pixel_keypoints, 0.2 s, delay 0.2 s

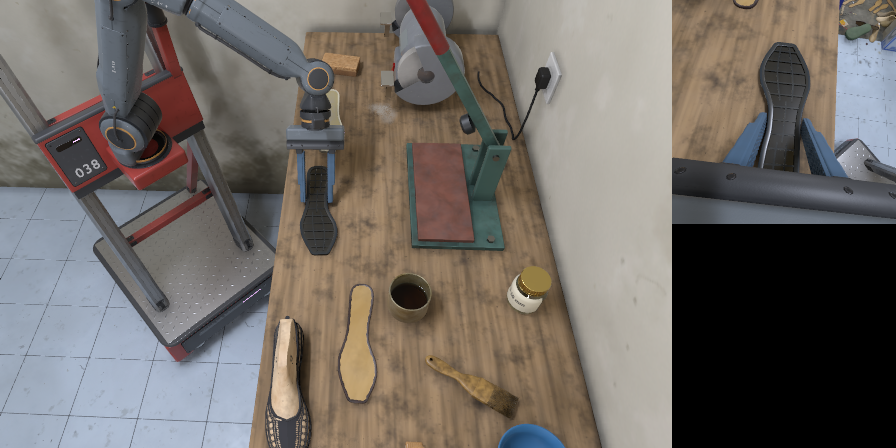R -45 -66 1171, 0 93 37, -100 -1 4, 53. Camera 931, -1 -58 -81

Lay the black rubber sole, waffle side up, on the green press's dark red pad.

R480368477492445478470444477
